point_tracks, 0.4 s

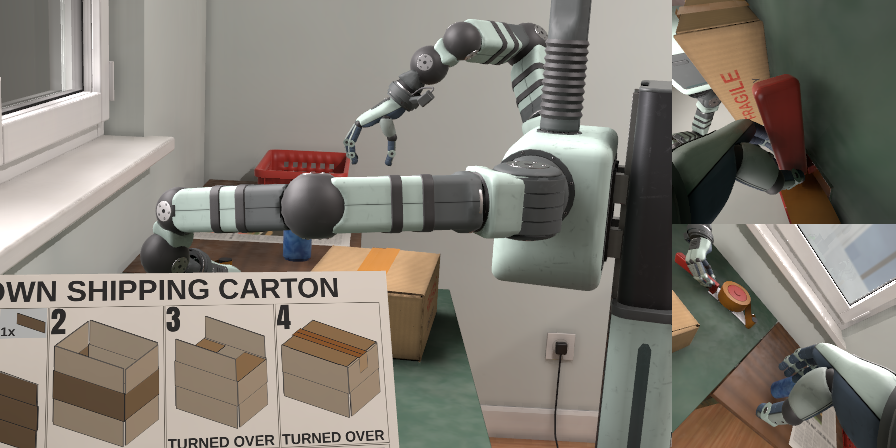R 65 -120 1847, -4 98 22, -99 -6 9, 50, tips 12 8 104, 17 70 105, 3 71 106, -11 71 102. L -189 130 1614, -22 42 88, -97 1 -24, 20, tips 11 -21 105, 18 -53 105, 5 -53 105, -10 -51 100. Base. Camera 1274, 4 -98 -22
0: (373.4, 93.0, 1.821)
1: (389.3, 159.0, 1.844)
2: (351.5, 157.0, 1.851)
3: (0.012, 0.008, 0.104)
4: (0.017, 0.070, 0.105)
5: (0.003, 0.071, 0.106)
6: (-0.011, 0.071, 0.102)
10: (226.9, 275.5, 1.508)
11: (205.8, 303.6, 1.609)
12: (230.2, 302.8, 1.618)
13: (0.011, -0.021, 0.105)
14: (0.018, -0.053, 0.105)
15: (0.005, -0.053, 0.105)
16: (-0.010, -0.051, 0.100)
base: (0.000, 0.000, 0.000)

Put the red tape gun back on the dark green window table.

0: (373.0, 93.0, 1.822)
1: (389.0, 159.0, 1.845)
2: (351.2, 157.0, 1.851)
3: (0.012, 0.008, 0.105)
10: (226.7, 275.9, 1.509)
11: (202.2, 304.6, 1.608)
12: (233.2, 303.6, 1.620)
13: (0.012, -0.015, 0.105)
14: (0.017, -0.060, 0.105)
15: (0.005, -0.061, 0.105)
16: (-0.010, -0.061, 0.101)
